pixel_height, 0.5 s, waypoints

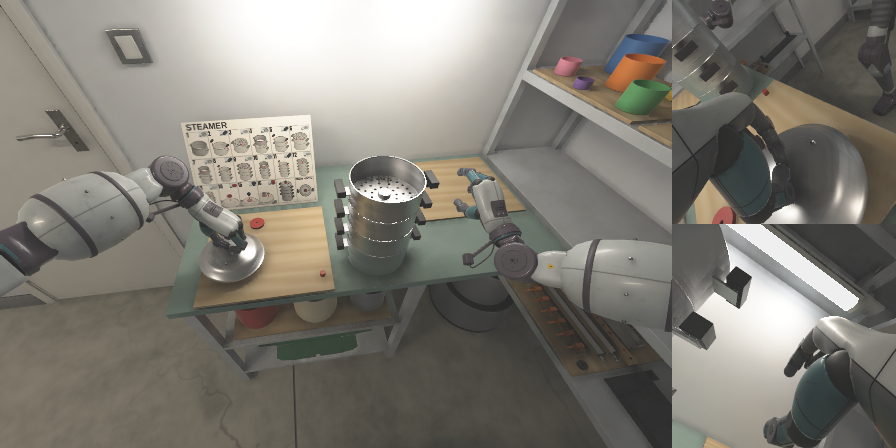R 348 484 587, -13 42 90, -6 -91 42, 41, tips 21 16 153, 22 100 154, 9 54 92. L -299 618 479, 0 100 0, -98 0 22, 0, tips 24 -46 132, 29 -66 135, 9 -55 80. Base. Head -8 47. Camera 683, 0 73 68, 100 0 0

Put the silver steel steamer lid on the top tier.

R460187199500500500501t500500500i500500500m500500500 L229243085500500500500t501493497i501508496m500499498 B500500500
